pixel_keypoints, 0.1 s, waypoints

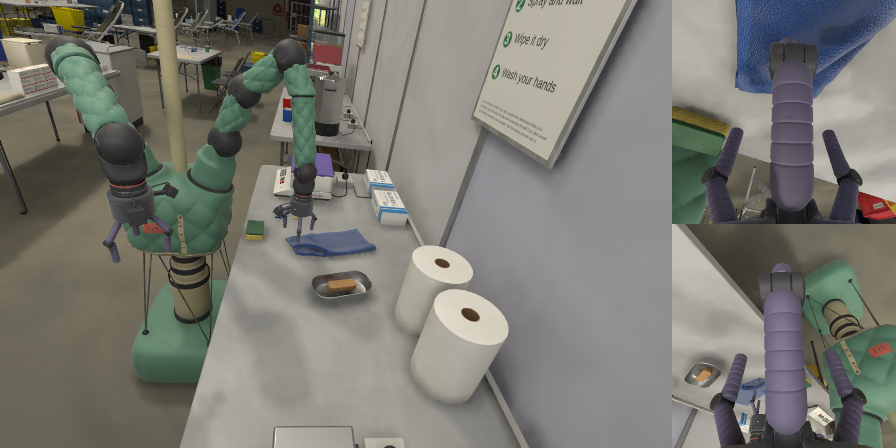R -438 55 754, -14 84 52, -99 -8 -14, 102. L -140 33 1239, -16 84 52, 89 35 -29, 102. Camera 759, 14 -84 -52

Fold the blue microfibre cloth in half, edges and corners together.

R297465500 L465472502471519513449508490
